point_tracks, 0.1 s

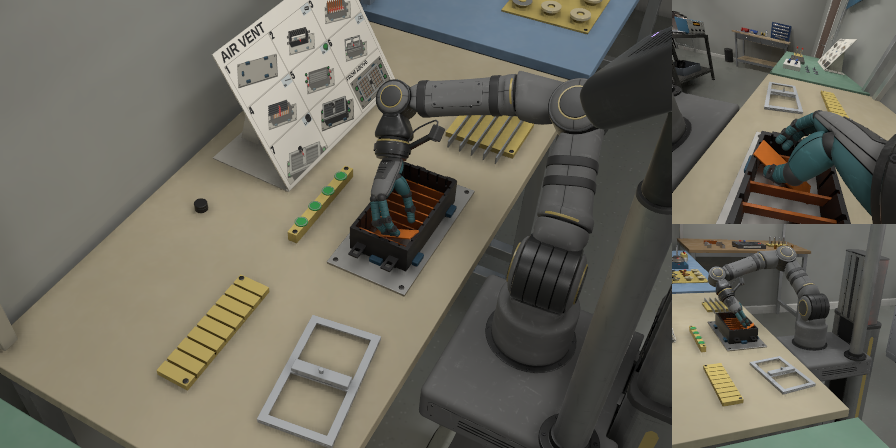R 115 0 1389, 39 87 31, -71 50 -50, 32, tips 13 17 105, 20 62 105, 6 61 105. Base. Camera 1922, -2 -70 -71
0: (375.2, 162.3, 1.352)
1: (410.8, 215.9, 1.402)
2: (391.0, 230.8, 1.376)
3: (0.013, 0.017, 0.105)
4: (0.020, 0.062, 0.105)
5: (0.006, 0.061, 0.105)
base: (0.000, 0.000, 0.000)

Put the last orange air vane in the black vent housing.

0: (376.5, 165.2, 1.353)
1: (412.1, 218.6, 1.404)
2: (392.3, 233.6, 1.378)
5: (0.006, 0.061, 0.106)
